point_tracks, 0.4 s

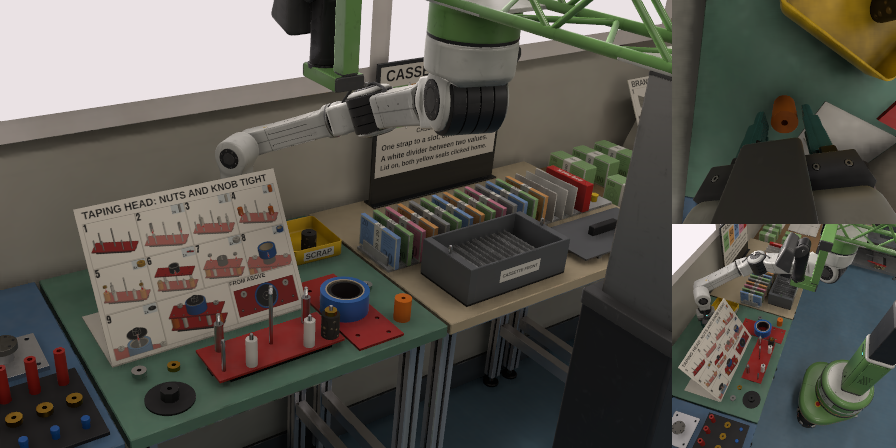R -225 44 1836, -3 89 46, 94 19 -29, 50. Base. Camera 931, 4 -89 -46
0: (236.5, 195.2, 1.782)
1: (224.1, 239.4, 1.847)
2: (251.3, 245.2, 1.826)
base: (0.000, 0.000, 0.000)

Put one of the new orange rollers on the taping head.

0: (236.7, 197.6, 1.784)
1: (232.0, 243.3, 1.843)
2: (243.6, 245.8, 1.835)
